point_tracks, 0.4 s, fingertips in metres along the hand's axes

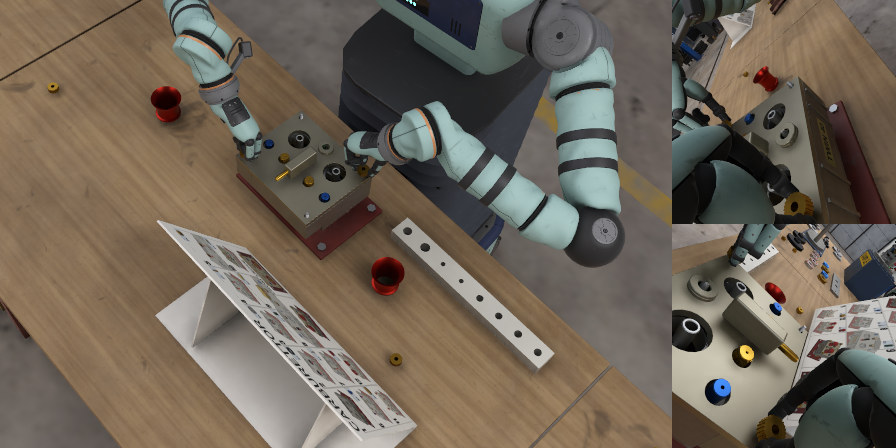R -151 -122 1476, -6 51 86, 57 72 -39, 7, tips 10 25 104, 14 51 106, 5 38 58. L 43 -94 1471, -6 51 86, 92 37 -15, 8, tips 13 -23 105, 13 -50 105, 5 -38 52. Base. Camera 2143, 6 -50 -86
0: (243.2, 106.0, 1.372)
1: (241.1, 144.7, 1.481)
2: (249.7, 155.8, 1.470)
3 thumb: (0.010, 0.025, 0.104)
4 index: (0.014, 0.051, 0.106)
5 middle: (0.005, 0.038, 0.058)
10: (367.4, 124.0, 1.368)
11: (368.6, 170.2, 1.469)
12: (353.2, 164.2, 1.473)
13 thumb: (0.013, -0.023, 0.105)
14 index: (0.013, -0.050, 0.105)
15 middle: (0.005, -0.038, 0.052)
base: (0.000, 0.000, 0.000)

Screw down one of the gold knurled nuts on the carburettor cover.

0: (243.0, 105.9, 1.372)
1: (239.9, 143.3, 1.482)
2: (250.6, 157.2, 1.469)
3 thumb: (0.012, 0.020, 0.104)
4 index: (0.014, 0.056, 0.106)
5 middle: (0.005, 0.037, 0.058)
10: (367.1, 124.1, 1.368)
11: (366.1, 169.4, 1.470)
12: (355.1, 165.1, 1.473)
13 thumb: (0.013, -0.034, 0.102)
14 index: (0.014, -0.041, 0.103)
